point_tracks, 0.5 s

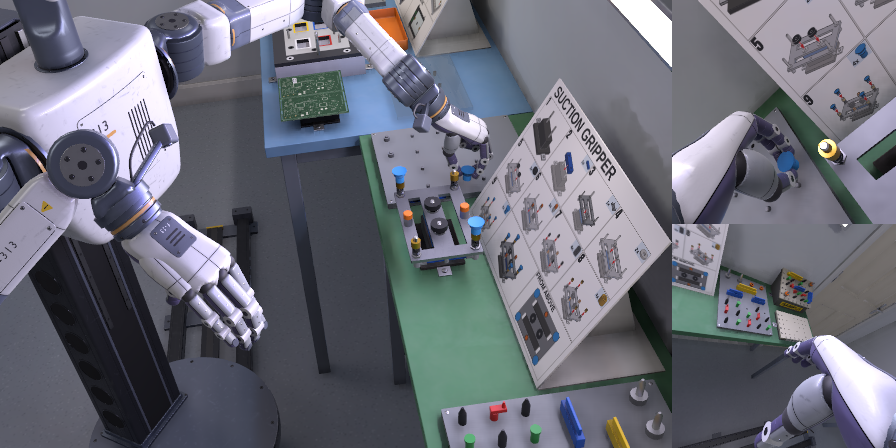R -141 100 877, 10 76 64, 89 23 -40, 96, tips 15 -12 123, 21 106 124, 4 106 125, -13 107 122, -28 104 102. L 250 -103 1455, 9 76 65, -99 5 9, 14, tips 15 -33 124, 23 -63 125, 6 -60 125, -10 -43 56, -22 -42 51. Base. Camera 1754, -10 -76 -64
0: (190.0, 231.0, 0.800)
1: (172.7, 296.0, 0.900)
2: (255.4, 323.5, 0.853)
3: (0.015, -0.012, 0.123)
4: (0.021, 0.106, 0.124)
5: (0.004, 0.106, 0.125)
6: (-0.013, 0.107, 0.122)
7: (-0.028, 0.104, 0.102)
10: (466.8, 116.2, 1.377)
11: (456.7, 169.7, 1.456)
12: (474.5, 168.8, 1.454)
13: (0.015, -0.033, 0.124)
14: (0.023, -0.063, 0.125)
15: (0.006, -0.060, 0.125)
16: (-0.010, -0.043, 0.056)
17: (-0.022, -0.042, 0.051)
base: (0.000, 0.000, 0.000)

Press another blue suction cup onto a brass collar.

10: (457.3, 91.1, 1.298)
11: (452.6, 148.9, 1.377)
12: (463.8, 148.1, 1.375)
13: (0.017, -0.045, 0.120)
14: (0.022, -0.055, 0.123)
15: (0.006, -0.055, 0.123)
17: (-0.021, -0.041, 0.051)
